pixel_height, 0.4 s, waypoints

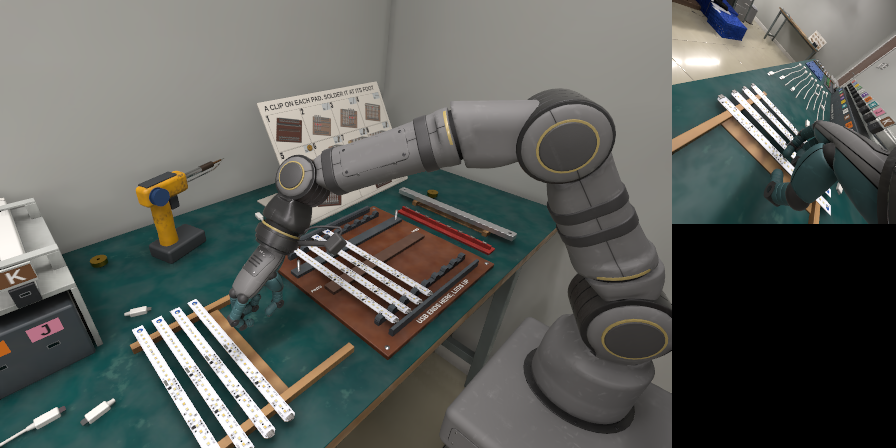R -106 406 386, 2 100 -1, -72 1 -69, 10, tips 15 23 91, 14 56 91, 6 36 62. Base. Camera 450, 1 52 85, 100 -2 0

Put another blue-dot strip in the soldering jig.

R235343028501501502501t500499500i500500500m500500500
